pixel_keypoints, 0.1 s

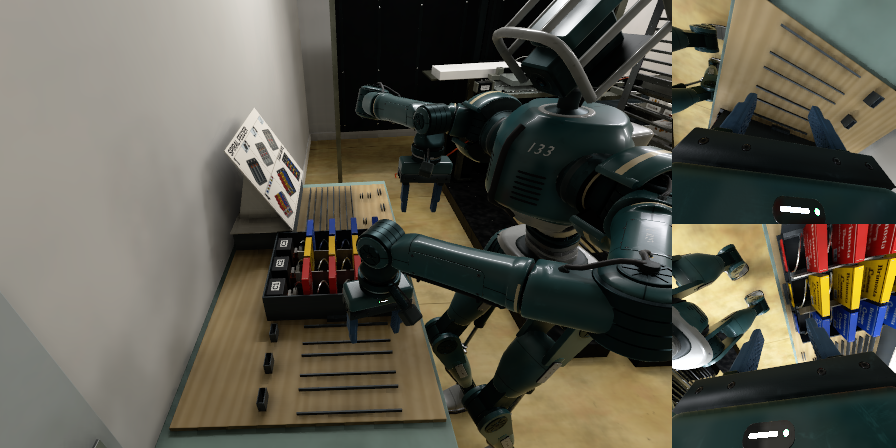R 199 -43 844, -1 84 55, -100 0 -1, 60. L 72 199 657, 1 81 59, -96 16 -21, 72. Base. Camera 678, -5 -84 -55

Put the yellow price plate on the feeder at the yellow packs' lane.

done
